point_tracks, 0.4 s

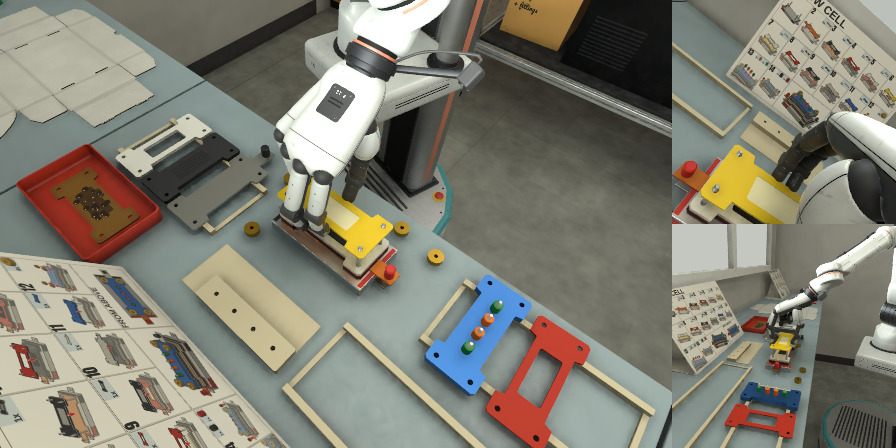R -4 -26 588, -5 59 80, -66 59 -47, 49, tips 22 31 176, 34 102 178, 9 102 178, -14 60 80, -31 60 73. Base. Camera 561, 2 -57 -82
0: (336.0, 144.0, 0.492)
1: (347.2, 192.5, 0.605)
2: (315.9, 219.3, 0.572)
3: (0.022, 0.031, 0.176)
4: (0.034, 0.102, 0.178)
5: (0.009, 0.102, 0.178)
6: (-0.014, 0.060, 0.080)
7: (-0.031, 0.060, 0.073)
base: (0.000, 0.000, 0.000)

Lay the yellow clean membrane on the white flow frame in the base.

0: (335.7, 150.2, 0.501)
1: (343.5, 199.7, 0.610)
2: (319.3, 220.6, 0.584)
3: (0.023, 0.042, 0.174)
4: (0.033, 0.096, 0.177)
5: (0.009, 0.096, 0.176)
6: (-0.014, 0.061, 0.079)
7: (-0.030, 0.059, 0.073)
